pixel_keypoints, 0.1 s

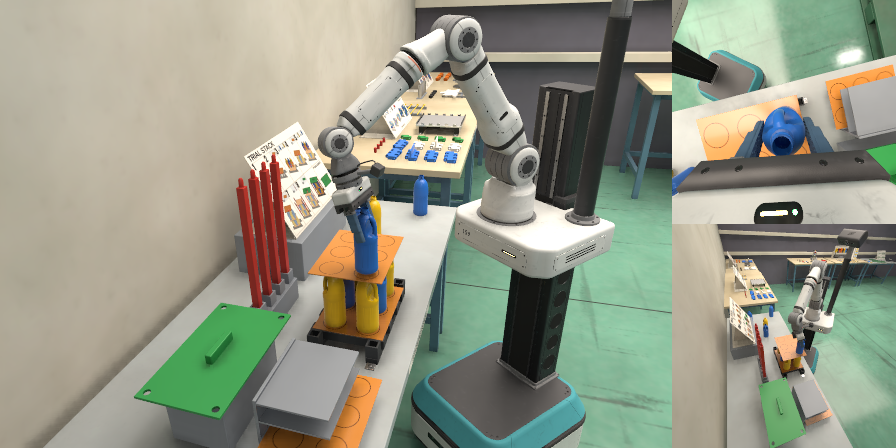R 70 19 1191, 32 91 28, -47 40 -79, 54. Base. Camera 868, -5 -90 -43

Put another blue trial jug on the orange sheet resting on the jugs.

R513443502534503500523522504 B500500500
